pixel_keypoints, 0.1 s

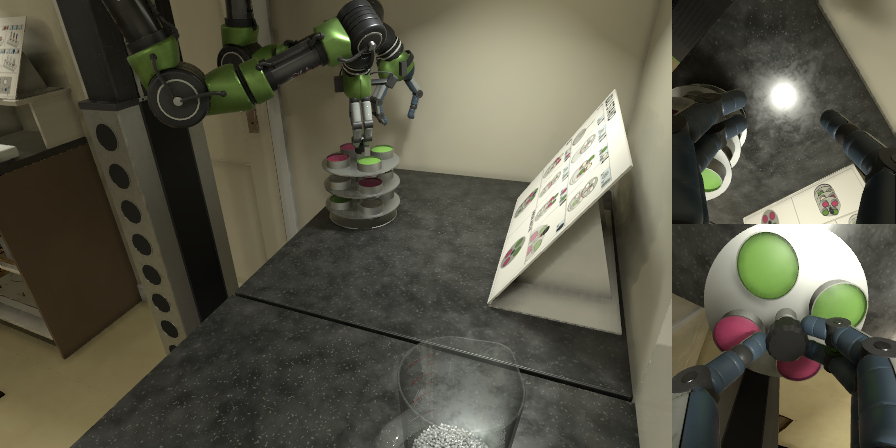R 51 -190 977, 7 88 47, 15 46 -88, 25, tips 0 -21 145, 12 22 146, -12 22 146. L 153 -273 1120, 8 88 48, 94 -22 25, 60, tips 0 39 145, 12 -38 146, -12 -38 147. Base. Camera 1353, -7 -88 -48

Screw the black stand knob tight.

R519286499524367493520373508t500512496i500490497m500490497 L559262500575333501544340499t500499500i500500500m500499500 B500500500
